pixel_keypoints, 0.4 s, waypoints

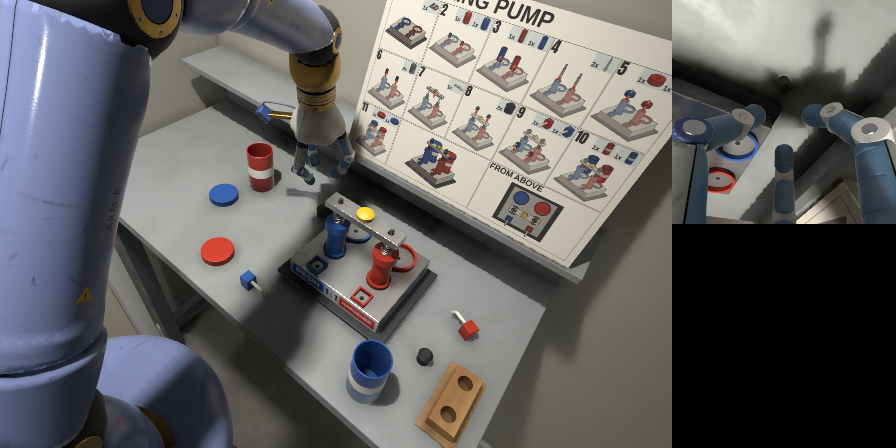R -30 -101 723, 0 61 79, 63 -62 47, 37, tips 0 -26 147, 23 13 147, -23 13 147. Base. Camera 589, 8 -68 -73

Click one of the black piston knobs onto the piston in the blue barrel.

R484413633475488617495462617t500499500i500500500m500500500
